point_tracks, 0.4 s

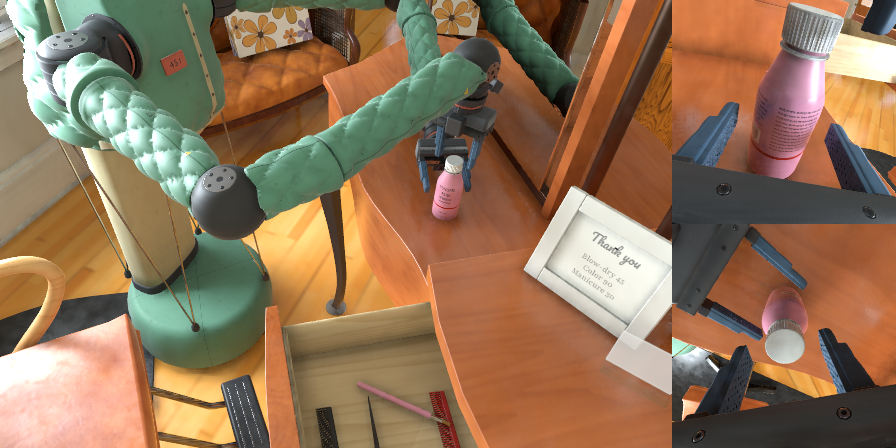R 247 -140 1103, -1 71 71, 81 42 -41, 62. L 246 -85 1185, 3 84 -54, -100 2 -3, 80. Camera 841, 1 -71 -71
0: (465.1, 104.8, 1.018)
1: (436.8, 147.8, 1.120)
2: (472.7, 162.4, 1.086)
10: (438.9, 143.6, 1.250)
11: (423.7, 185.0, 1.183)
12: (468.6, 184.4, 1.186)

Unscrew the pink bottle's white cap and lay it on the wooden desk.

0: (462.7, 110.2, 1.029)
1: (434.8, 152.2, 1.131)
2: (471.7, 167.1, 1.096)
10: (440.9, 152.3, 1.235)
11: (425.7, 194.8, 1.168)
12: (471.1, 194.0, 1.171)
